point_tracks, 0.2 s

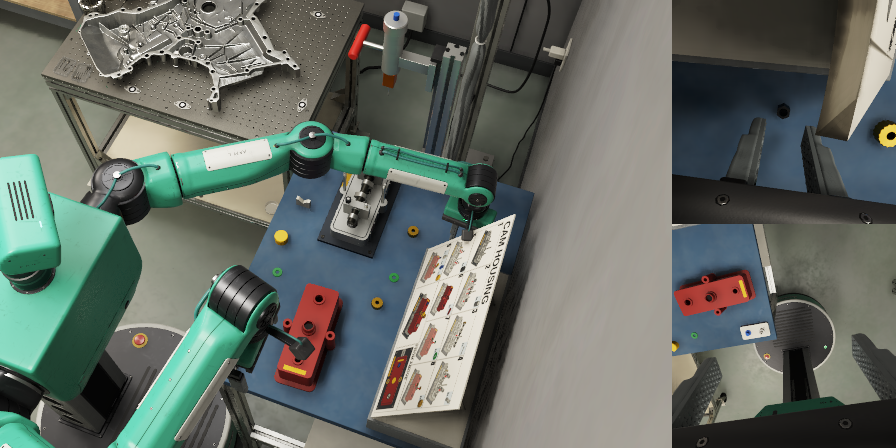R -125 199 1198, -1 48 88, -34 82 -45, 110. L 297 35 1810, -5 57 82, -91 -37 20, 31. Base. Camera 1672, 1 -48 -88
0: (248.4, 322.3, 1.092)
1: (271.1, 313.9, 1.227)
2: (238.6, 388.4, 1.168)
10: (470.6, 208.2, 1.712)
11: (450.5, 233.8, 1.815)
12: (470.6, 241.8, 1.805)
base: (0.000, 0.000, 0.000)

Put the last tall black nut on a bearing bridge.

0: (248.2, 322.0, 1.093)
1: (271.0, 313.7, 1.227)
2: (238.5, 388.2, 1.168)
10: (468.4, 213.7, 1.729)
11: (448.3, 239.3, 1.831)
12: (468.5, 246.8, 1.822)
